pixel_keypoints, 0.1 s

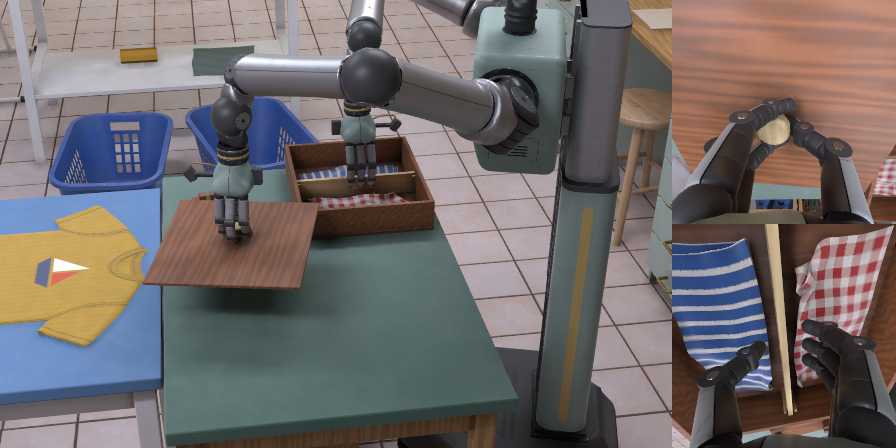R 50 -109 2384, 2 92 40, 14 39 -91, 41, tips 0 -30 145, 23 28 146, 0 29 147, -23 29 146. L -191 12 2051, 0 90 44, 15 -43 89, 17, tips 0 8 143, 23 3 145, 0 -26 146, -23 1 144. Base. Camera 1191, -1 -86 -51

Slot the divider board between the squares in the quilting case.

R520325491518393496524411488t500488500i500511500m500511500r500511500 L404415506408497502406504509t500480490i500501500m500529486r500505497 B500500500
